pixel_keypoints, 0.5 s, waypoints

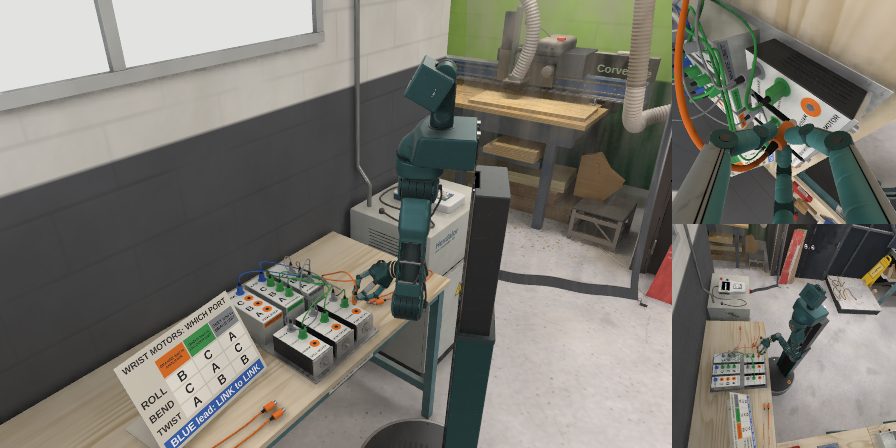R 79 256 1827, -70 67 27, 48 71 -51, 13, tips 0 -17 152, 8 5 148, -16 9 152. Base. Camera 1252, -2 -88 -48

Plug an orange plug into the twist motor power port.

R544574499520604499522611503t499510495i499499500m511488493 B500500500
